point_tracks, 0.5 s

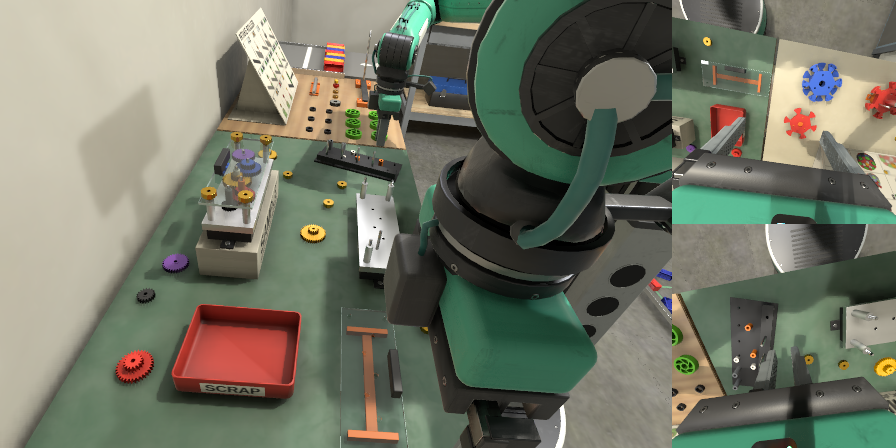R 113 -218 981, -10 78 62, -1 62 -79, 21. L 62 105 254, -10 78 62, -2 62 -78, 110. Base. Camera 552, 10 -78 -62
0: (388.3, 90.4, 0.907)
1: (378.8, 133.8, 0.997)
2: (380.1, 140.9, 0.965)
10: (495.5, 248.4, 0.179)
11: (450.9, 500.0, 0.203)
12: (415.8, 305.1, 0.305)
base: (0.000, 0.000, 0.000)

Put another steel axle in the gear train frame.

0: (383.0, 104.9, 0.971)
1: (374.5, 144.1, 1.062)
2: (375.6, 151.4, 1.029)
10: (495.9, 247.6, 0.180)
11: (451.2, 499.6, 0.203)
12: (415.9, 304.9, 0.305)
